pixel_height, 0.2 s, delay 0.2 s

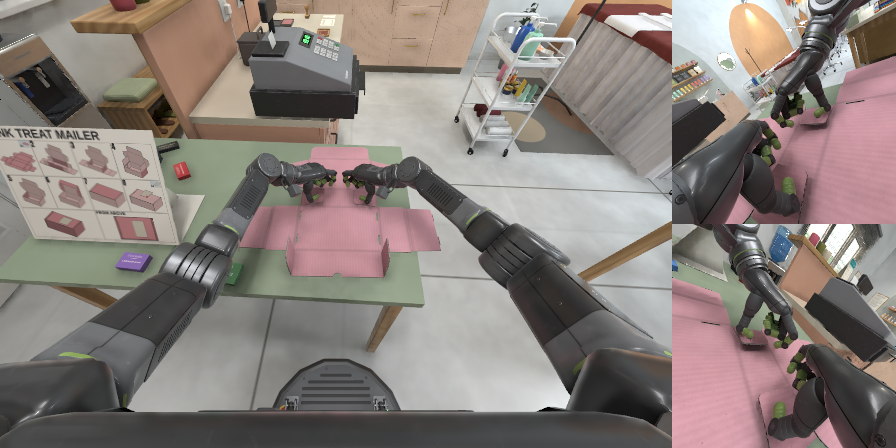R 57 582 559, -31 95 11, -69 -30 66, 28, tips 16 17 107, 16 77 108, 6 44 74, -10 40 66, -21 39 59. L -36 579 560, 32 94 9, -73 30 -61, 28, tips 16 -17 107, 16 -77 107, 6 -44 74, -10 -40 66, -21 -39 60. Base. Head 0 52. Camera 601, 0 80 60, 100 0 0

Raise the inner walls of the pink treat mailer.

R374176090500494492501t500499499i500501500m500500500r500500500l500500501 L303175093500505508501t500500500i500500500m500500499r500500500l500500500 B500500500 E500500
